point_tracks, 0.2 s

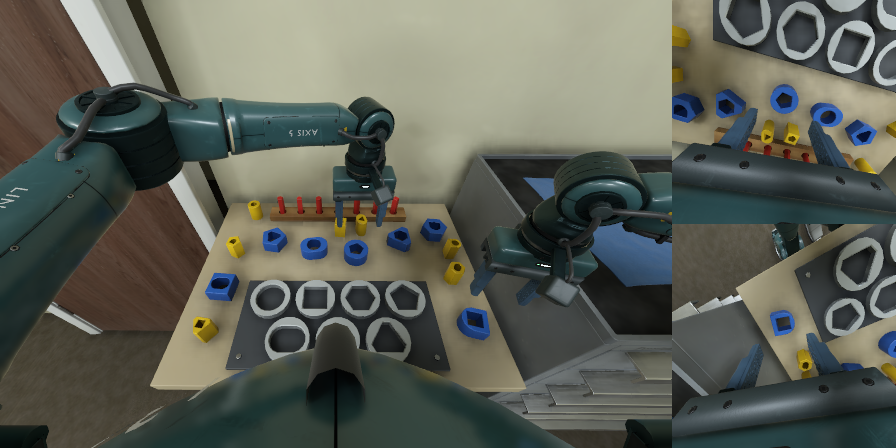R 267 110 408, -1 71 71, -97 -17 16, 62. L 50 -8 531, 0 70 72, -100 1 -1, 72. Base. Head 0 46. Camera 505, 0 -70 -72
0: (542.8, 243.1, 0.323)
1: (526.2, 296.2, 0.402)
2: (472.3, 285.6, 0.415)
10: (363.0, 171.2, 0.446)
11: (336.8, 219.4, 0.531)
12: (380.1, 218.9, 0.532)
base: (0.000, 0.000, 0.000)
head: (-0.001, 0.800)

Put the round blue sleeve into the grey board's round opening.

0: (522.7, 265.4, 0.358)
1: (510.8, 310.0, 0.437)
2: (461.6, 299.7, 0.450)
10: (360.6, 192.6, 0.480)
11: (336.6, 234.8, 0.565)
12: (377.3, 234.1, 0.566)
